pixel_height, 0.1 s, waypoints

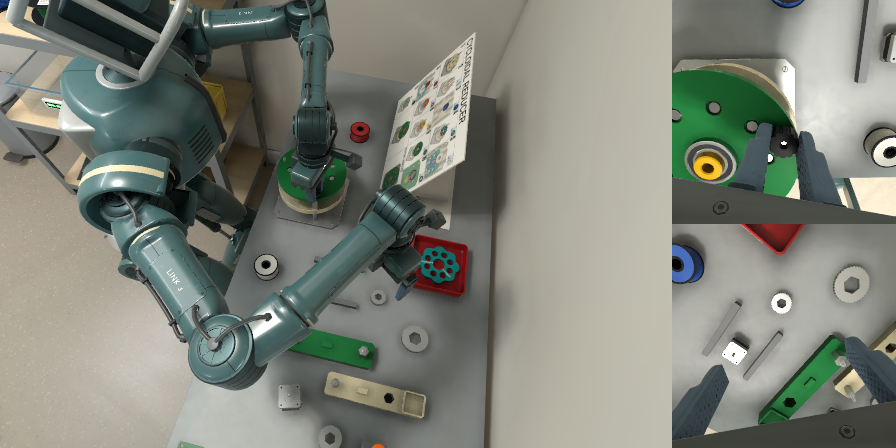R 106 702 313, 0 100 0, 61 0 -80, 106. L -24 755 528, 0 100 0, -45 0 -89, 23. Base. Camera 883, 3 86 51, 100 -3 0

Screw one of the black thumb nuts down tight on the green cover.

R380270181501500500500 L314191128500576500494 B500501500
